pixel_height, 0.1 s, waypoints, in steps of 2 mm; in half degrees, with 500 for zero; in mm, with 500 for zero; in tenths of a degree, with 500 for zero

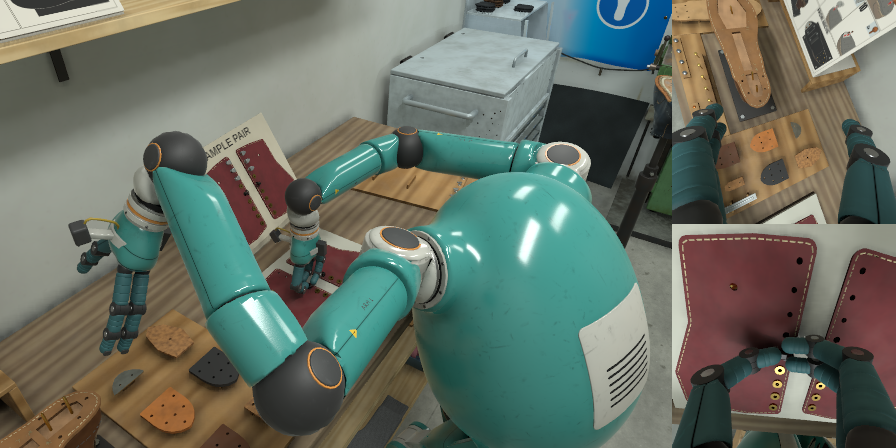R -63 761 824, 0 100 0, 38 0 93, 2, tips 0 -11 130, 12 6 130, -12 9 131. L -319 482 489, -54 82 -18, -55 -19 81, 126, tips 0 75 145, 12 -74 147, -12 -74 147. Base. Camera 1611, 0 58 81, 100 0 0

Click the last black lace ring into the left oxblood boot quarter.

R306284425500500500498t500504497i500500500m500497499 L099301565500500500500 B500500500
